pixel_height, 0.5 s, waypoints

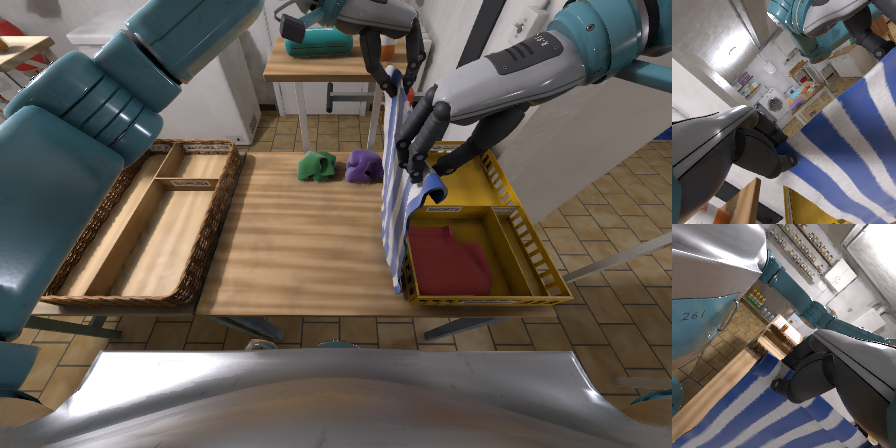R 105 189 194, -20 98 0, -98 -20 0, 2, tips 15 39 123, 21 56 124, 4 57 124. L 102 189 390, 37 93 0, -93 37 0, 2, tips 16 -39 123, 22 -56 125, 4 -56 125. Base. Head 0 57. Camera 581, 0 84 54, 100 0 0

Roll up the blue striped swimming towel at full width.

R424171392500500500498t501511496i499492497m500497499 L397086392500500500498t501488496i499511496m500503499 B500500500
